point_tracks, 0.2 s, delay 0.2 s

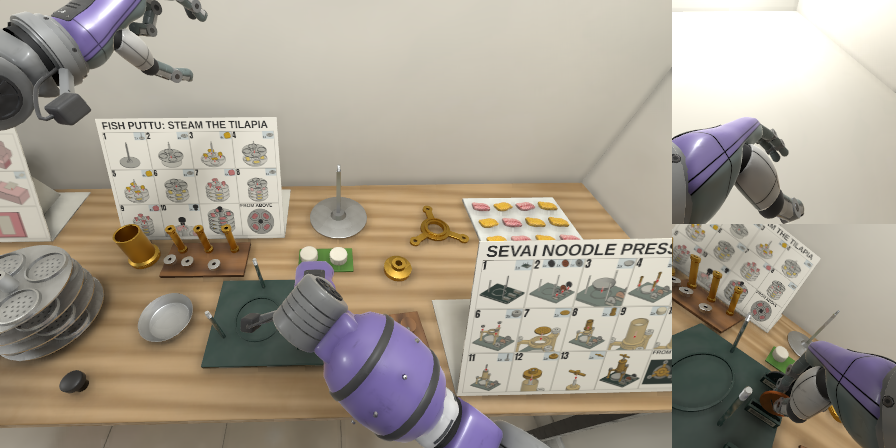R -48 149 579, 0 63 77, -3 -77 63, 0, tips 15 39 124, 23 52 126, 6 53 125, -10 43 56. L -198 -242 403, 41 -14 90, -30 91 28, 61, tips 15 -9 124, 23 -85 125, 6 -85 125, -10 -40 66. Base. Head 0 48. Camera 620, 0 -67 -74
0: (305.3, 267.9, 0.487)
1: (309.8, 305.1, 0.573)
2: (310.1, 295.4, 0.586)
3: (0.015, 0.039, 0.124)
4: (0.023, 0.052, 0.126)
5: (0.006, 0.053, 0.125)
6: (-0.010, 0.043, 0.056)
10: (82.4, -6.9, 0.295)
11: (182.4, 73.8, 0.414)
12: (192.0, 8.6, 0.391)
13: (0.015, -0.009, 0.124)
14: (0.023, -0.085, 0.125)
15: (0.006, -0.085, 0.125)
16: (-0.010, -0.040, 0.066)
base: (0.000, 0.000, 0.000)
head: (-0.001, 0.838)

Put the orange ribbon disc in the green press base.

0: (305.5, 269.2, 0.491)
1: (310.0, 305.8, 0.578)
2: (310.2, 296.2, 0.591)
3: (0.017, 0.058, 0.116)
4: (0.021, 0.041, 0.121)
5: (0.005, 0.043, 0.120)
10: (82.8, -6.6, 0.295)
11: (182.8, 73.9, 0.414)
12: (192.3, 9.2, 0.392)
14: (0.023, -0.085, 0.126)
16: (-0.010, -0.040, 0.065)
head: (-0.001, 0.837)
